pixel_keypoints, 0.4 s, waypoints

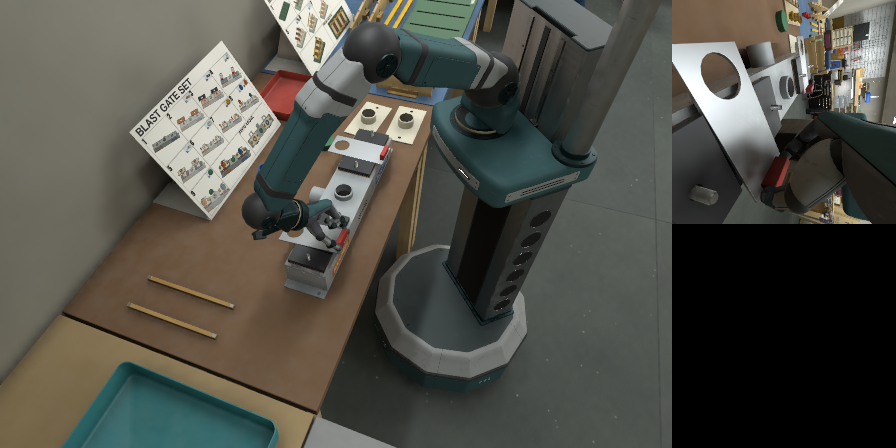R 10 29 1104, 60 65 45, 36 -73 57, 24, tips 14 19 124, 14 72 126, 7 45 63. Base. Camera 1801, -4 -63 -78

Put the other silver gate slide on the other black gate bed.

R472470508501529512506515504t502527493i504473492m500500500 B500500500
